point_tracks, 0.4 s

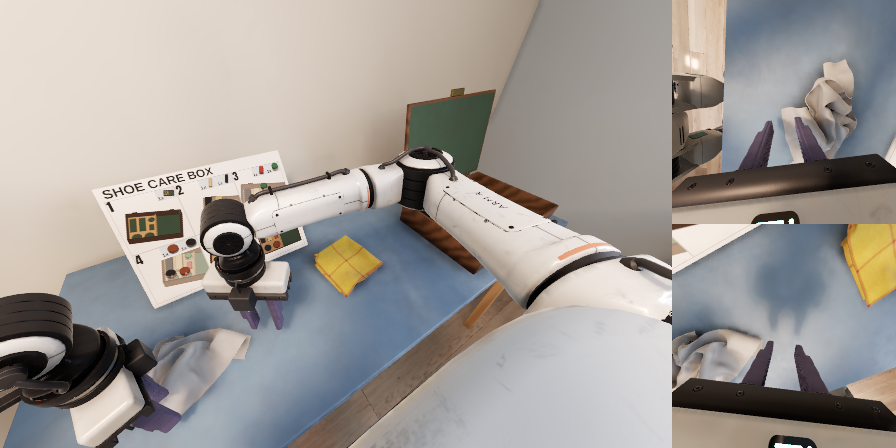R -143 202 465, 1 76 65, 100 1 -2, 39. L -280 299 364, 0 77 64, -77 -41 49, 40. Base. Head -32 40. Camera 519, 0 -77 -64
0: (251.9, 286.8, 0.387)
1: (251.9, 320.1, 0.465)
2: (280.4, 320.5, 0.464)
10: (115.7, 385.1, 0.286)
11: (155.3, 392.9, 0.378)
12: (169.8, 423.2, 0.349)
base: (0.000, 0.000, 0.000)
head: (-0.559, 0.697)

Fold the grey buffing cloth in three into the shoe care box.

0: (252.3, 286.5, 0.387)
1: (252.0, 319.9, 0.465)
2: (280.5, 320.3, 0.464)
10: (117.5, 391.3, 0.294)
11: (156.0, 397.4, 0.386)
12: (170.2, 427.5, 0.356)
head: (-0.556, 0.697)
